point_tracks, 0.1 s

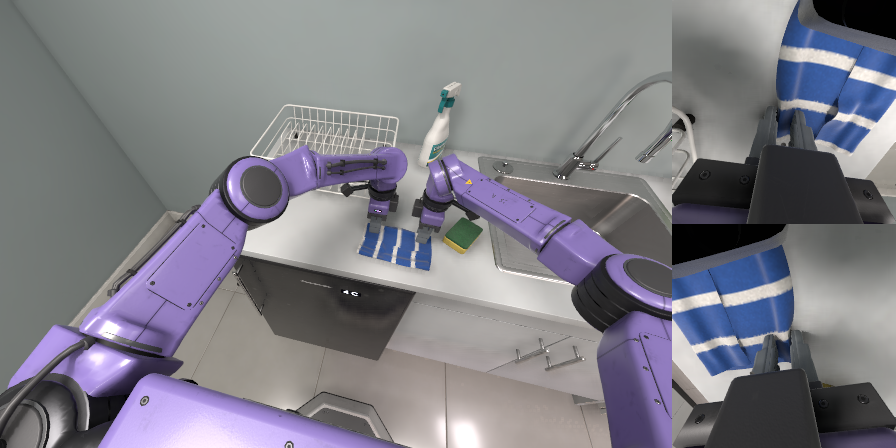R 239 32 728, -1 66 75, 29 -72 63, 19. L 112 4 750, -1 66 75, -22 73 -64, 19. Camera 598, 0 -63 -78
0: (433.9, 203.4, 0.638)
1: (420.6, 239.6, 0.716)
2: (421.7, 229.3, 0.740)
10: (379.8, 193.0, 0.660)
11: (373.3, 229.4, 0.738)
12: (375.0, 219.3, 0.763)

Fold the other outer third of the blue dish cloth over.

0: (433.6, 204.8, 0.639)
1: (420.1, 240.8, 0.717)
2: (421.3, 230.5, 0.741)
10: (379.4, 194.2, 0.662)
11: (373.0, 230.6, 0.739)
12: (374.6, 220.6, 0.764)
